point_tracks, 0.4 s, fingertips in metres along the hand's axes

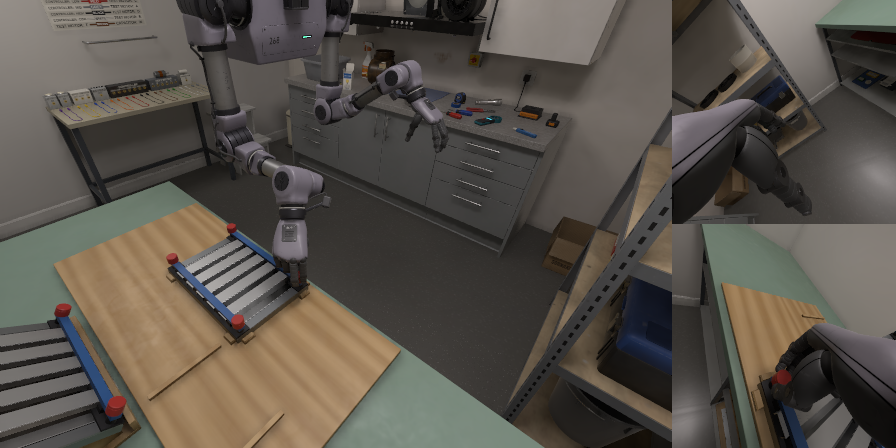R -85 122 783, 0 80 60, 3 60 -80, 17, tips 15 31 123, 22 61 125, 5 64 126, -12 43 56, -28 40 51. L 289 -268 1076, -2 80 60, -75 -41 53, 96, tips 15 12 123, 26 -105 124, 5 -106 125, -16 -106 122, -40 -102 103. Base. Camera 634, 2 -80 -60
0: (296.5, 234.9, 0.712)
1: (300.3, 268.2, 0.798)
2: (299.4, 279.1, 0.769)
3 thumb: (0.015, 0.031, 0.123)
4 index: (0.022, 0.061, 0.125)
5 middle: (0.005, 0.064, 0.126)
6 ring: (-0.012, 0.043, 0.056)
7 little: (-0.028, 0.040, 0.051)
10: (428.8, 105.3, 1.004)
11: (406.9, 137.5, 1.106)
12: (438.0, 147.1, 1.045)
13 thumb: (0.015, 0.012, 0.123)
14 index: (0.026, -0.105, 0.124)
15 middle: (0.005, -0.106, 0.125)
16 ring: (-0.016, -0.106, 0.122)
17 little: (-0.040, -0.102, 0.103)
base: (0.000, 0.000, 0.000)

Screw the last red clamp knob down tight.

0: (295.4, 234.5, 0.712)
1: (300.3, 270.1, 0.792)
2: (296.3, 276.2, 0.776)
3 thumb: (0.018, 0.057, 0.113)
4 index: (0.021, 0.046, 0.119)
5 middle: (0.005, 0.046, 0.118)
6 ring: (-0.012, 0.042, 0.056)
10: (428.4, 105.5, 1.005)
11: (406.4, 137.7, 1.107)
12: (437.5, 147.3, 1.046)
